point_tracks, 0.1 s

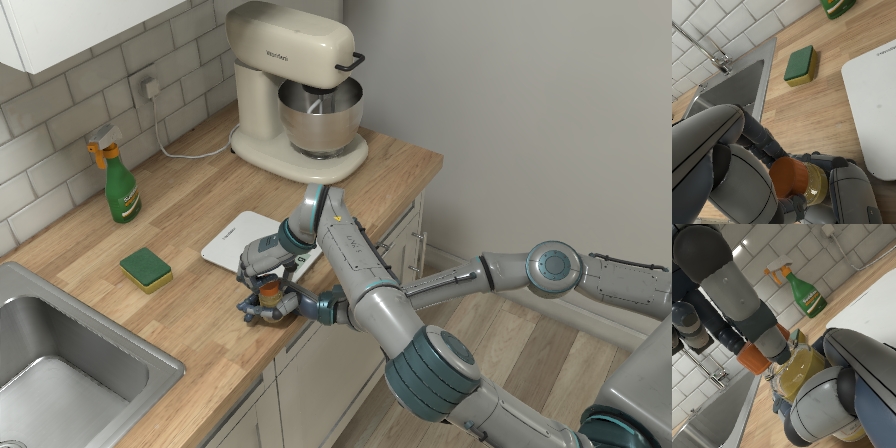R -164 160 1182, -87 40 -30, -49 -64 59, 0, tips 18 50 113, 19 59 122, 5 42 116, -12 49 117, -27 70 108. L -122 108 1155, 1 75 66, 100 5 -7, 30, tips 14 -23 121, 16 -69 123, 4 -66 123, -8 -30 73, -17 -31 64. Camera 945, 0 -75 -66
0: (303.4, 282.5, 1.217)
1: (247.9, 314.2, 1.176)
2: (243.4, 306.4, 1.188)
3: (0.018, 0.050, 0.113)
4: (0.019, 0.059, 0.122)
5: (0.005, 0.042, 0.116)
6: (-0.012, 0.049, 0.117)
7: (-0.027, 0.070, 0.108)
10: (260.8, 233.7, 1.075)
11: (280.7, 283.8, 1.153)
12: (253.0, 282.3, 1.156)
13: (0.014, -0.023, 0.121)
14: (0.016, -0.069, 0.123)
15: (0.004, -0.066, 0.123)
16: (-0.008, -0.030, 0.073)
17: (-0.017, -0.031, 0.064)

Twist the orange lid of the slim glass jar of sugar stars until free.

0: (303.8, 284.4, 1.221)
1: (248.2, 315.6, 1.178)
2: (243.8, 307.8, 1.190)
3: (0.023, 0.073, 0.098)
4: (0.020, 0.035, 0.112)
6: (-0.012, 0.048, 0.117)
7: (-0.025, 0.069, 0.108)
10: (259.5, 233.5, 1.075)
11: (274.5, 280.6, 1.159)
12: (255.5, 285.7, 1.150)
13: (0.020, -0.062, 0.103)
14: (0.020, -0.042, 0.115)
15: (0.006, -0.044, 0.113)
16: (-0.008, -0.029, 0.069)
17: (-0.016, -0.030, 0.060)
